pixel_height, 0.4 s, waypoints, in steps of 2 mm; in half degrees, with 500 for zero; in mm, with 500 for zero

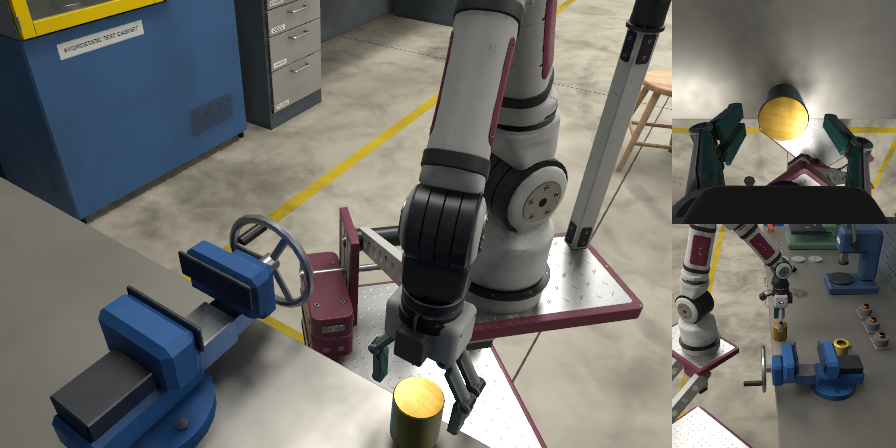R 99 553 422, 0 100 0, -82 0 58, 95. Camera 1491, 0 59 81, 100 0 0

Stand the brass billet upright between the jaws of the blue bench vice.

R415412449500498500500
